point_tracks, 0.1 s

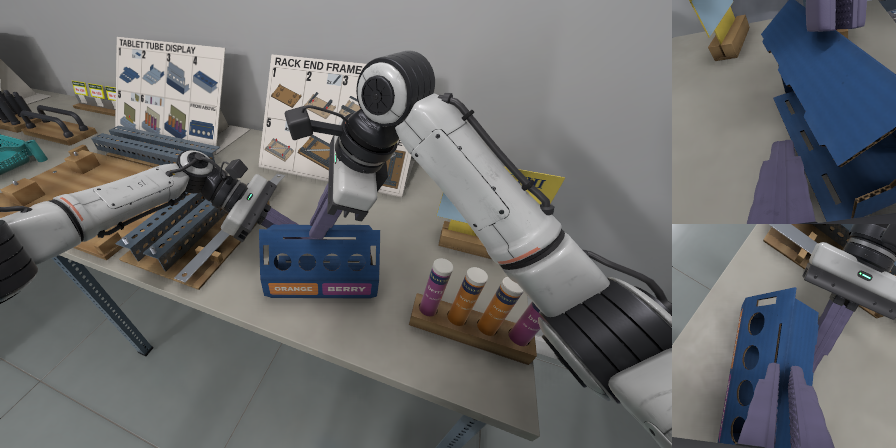R -29 4 504, -34 54 77, 1 -82 58, 11. L -51 40 627, 81 52 27, -23 71 -67, 0. Base. Camera 472, 0 -75 -67
0: (344.0, 177.9, 0.412)
1: (317.0, 233.2, 0.495)
2: (317.9, 217.9, 0.513)
10: (258.9, 211.3, 0.594)
11: (308.8, 246.0, 0.620)
12: (311.5, 238.7, 0.633)
base: (0.000, 0.000, 0.000)

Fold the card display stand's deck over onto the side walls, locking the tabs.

0: (343.5, 179.4, 0.433)
1: (317.7, 233.1, 0.515)
2: (318.5, 219.0, 0.533)
10: (259.9, 208.1, 0.598)
11: (310.0, 241.7, 0.625)
12: (311.9, 235.2, 0.640)
base: (0.000, 0.000, -0.001)
